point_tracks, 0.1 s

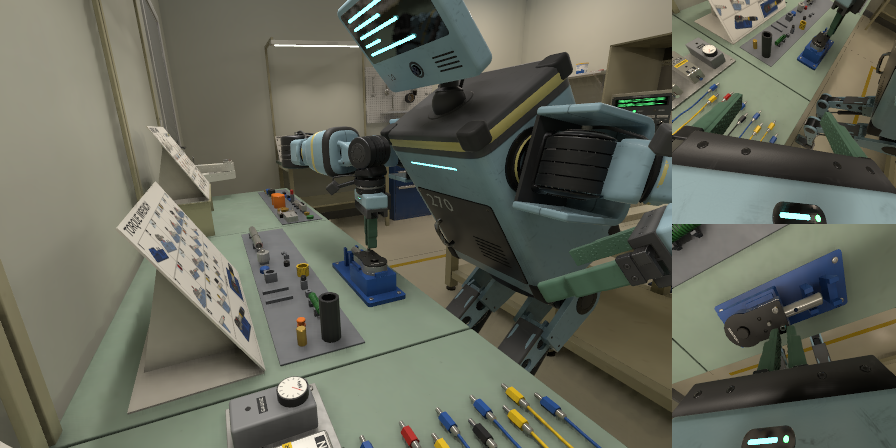R 83 41 807, 5 95 29, -18 -28 94, 10. L 263 52 382, -54 41 74, 72 -23 65, 110. Base. Camera 368, -6 -96 -28
0: (369.0, 190.6, 0.772)
1: (371.8, 242.7, 0.793)
2: (368.3, 238.4, 0.821)
10: (715.1, 225.7, 0.294)
11: (584.0, 252.6, 0.425)
12: (552.1, 290.3, 0.340)
base: (0.000, 0.000, 0.000)

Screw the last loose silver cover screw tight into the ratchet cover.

0: (368.6, 191.0, 0.773)
1: (373.8, 242.5, 0.796)
2: (366.2, 239.1, 0.821)
10: (715.3, 225.8, 0.294)
11: (584.1, 252.6, 0.425)
12: (552.2, 290.4, 0.340)
